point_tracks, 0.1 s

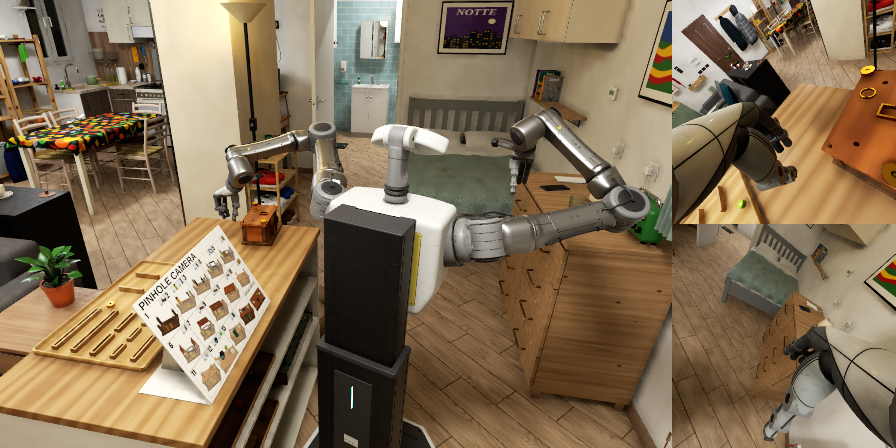R 608 -133 1428, 0 91 42, 49 -37 79, 104, tips 9 -10 133, 25 112 135, 7 113 135, -11 113 131. L -410 -32 1610, 0 90 43, 82 25 -52, 30, tips 15 -28 134, 26 -74 136, 7 -74 136, -11 -44 72. Base. Camera 808, 0 -91 -42
0: (519.3, 149.7, 1.377)
1: (509.8, 189.6, 1.379)
2: (515.3, 179.0, 1.477)
3: (0.009, -0.010, 0.133)
4: (0.025, 0.112, 0.135)
5: (0.007, 0.113, 0.135)
6: (-0.011, 0.113, 0.131)
10: (225.5, 185.5, 1.559)
11: (233.3, 216.3, 1.598)
12: (224.5, 213.2, 1.623)
13: (0.015, -0.028, 0.134)
14: (0.026, -0.074, 0.136)
15: (0.007, -0.074, 0.136)
16: (-0.011, -0.044, 0.072)
base: (0.000, 0.000, 0.000)

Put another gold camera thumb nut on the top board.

0: (519.3, 149.6, 1.377)
1: (509.7, 189.5, 1.379)
2: (515.2, 178.9, 1.477)
10: (218.8, 190.4, 1.514)
11: (227.8, 221.7, 1.554)
12: (217.3, 219.3, 1.574)
14: (0.025, -0.073, 0.136)
